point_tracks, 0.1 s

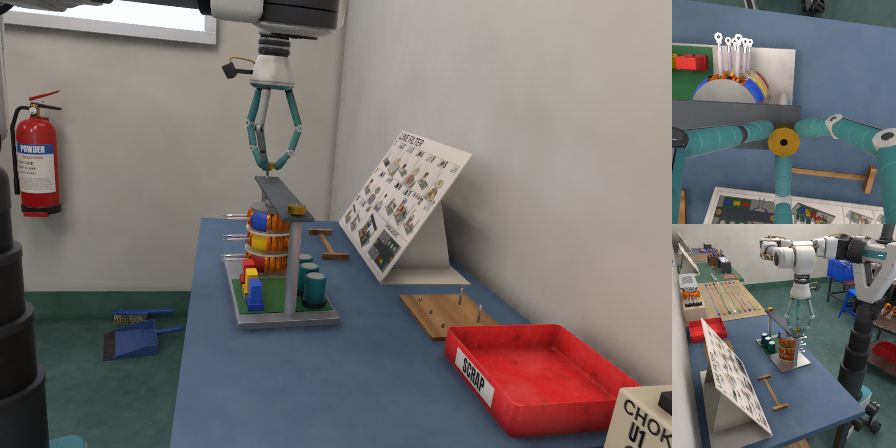R -134 -119 1001, -9 96 27, 19 -25 95, 21, tips 0 -17 198, 15 8 199, -15 8 199. Base. Camera 373, 9 -96 -27
0: (270.4, 100.3, 0.969)
1: (263.7, 164.1, 0.981)
2: (270.3, 161.3, 1.020)
3: (0.000, -0.017, 0.198)
4: (0.015, 0.008, 0.199)
5: (-0.015, 0.008, 0.199)
base: (0.000, 0.000, 0.000)

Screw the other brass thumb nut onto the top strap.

0: (270.1, 103.0, 0.970)
1: (264.7, 166.1, 0.990)
2: (269.0, 164.2, 1.015)
3: (0.000, -0.006, 0.195)
4: (0.000, 0.001, 0.194)
5: (0.001, -0.001, 0.193)
